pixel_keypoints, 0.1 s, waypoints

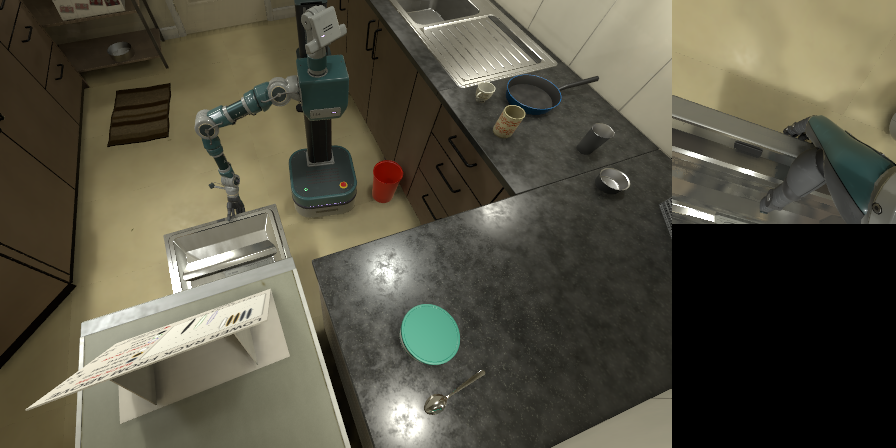R -554 -19 1656, 0 100 -10, -3 10 99, 96, tips 15 -12 123, 21 102 125, 4 107 125, -12 107 121, -34 100 104. Base. Camera 1729, 1 -48 -88

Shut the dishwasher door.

R390447428387479421394485427t500500500i500503499m500500500r500500500l496491503
